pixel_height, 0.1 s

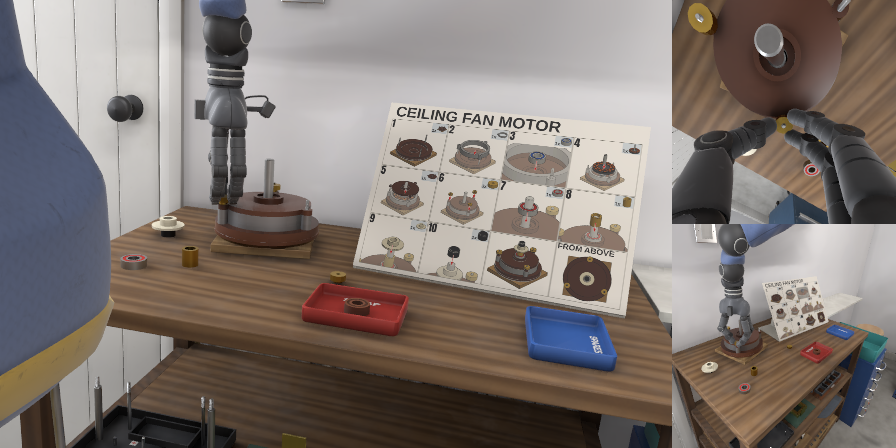R -178 248 1080, -1 100 0, 34 1 -94, 11, tips 0 -21 176, 15 14 177, -15 12 178. Base. Camera 350, 2 26 96, 100 -7 0

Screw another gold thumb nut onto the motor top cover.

R223189103499550499489t500510497i500493497m500492497 B500500500
